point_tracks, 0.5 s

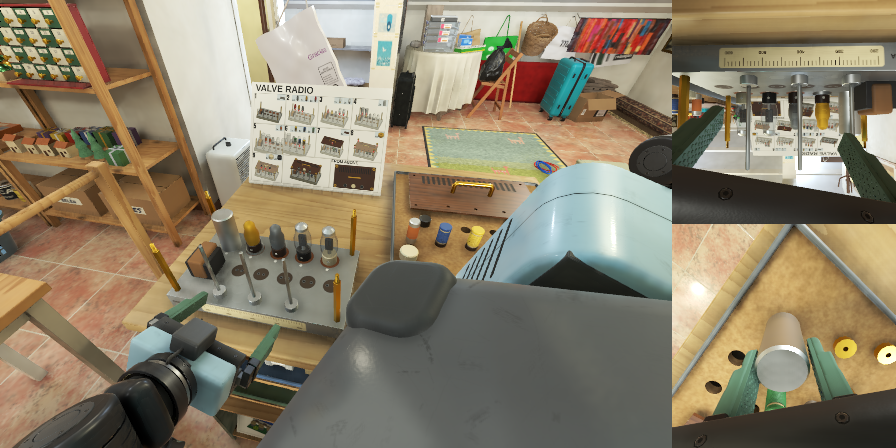R 477 68 528, 0 77 64, -74 43 -51, 44. L -146 136 406, 21 -21 96, -92 -37 12, 110. Base. Head -55 40. Camera 1319, 0 -77 -64
0: (631.5, 208.0, 0.451)
1: (592.6, 250.7, 0.544)
2: (583.1, 267.7, 0.511)
10: (170.7, 377.7, 0.291)
11: (195.6, 298.7, 0.414)
12: (274.6, 335.2, 0.398)
base: (0.000, 0.000, 0.000)
head: (-0.960, 0.697)

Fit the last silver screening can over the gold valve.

0: (636.5, 202.3, 0.442)
1: (595.6, 247.7, 0.534)
2: (587.4, 262.6, 0.505)
head: (-0.958, 0.697)
